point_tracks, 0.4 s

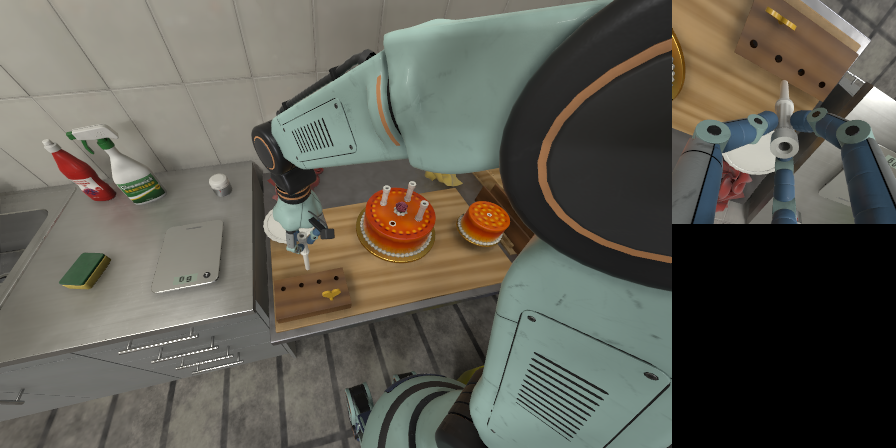R -75 38 553, -1 62 78, -98 16 -14, 14, tips 0 -15 146, 13 7 146, -13 8 146. Base. Camera 686, 0 -62 -79
0: (295.7, 203.4, 0.459)
1: (309.5, 238.2, 0.555)
2: (294.7, 240.7, 0.550)
3: (0.000, -0.015, 0.146)
4: (0.013, 0.007, 0.146)
5: (-0.013, 0.008, 0.146)
base: (0.000, 0.000, 0.000)

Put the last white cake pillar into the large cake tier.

0: (340.5, 178.9, 0.476)
1: (343.8, 217.1, 0.571)
2: (335.5, 218.5, 0.568)
3: (0.000, -0.007, 0.143)
4: (0.005, 0.003, 0.142)
5: (-0.004, 0.002, 0.141)
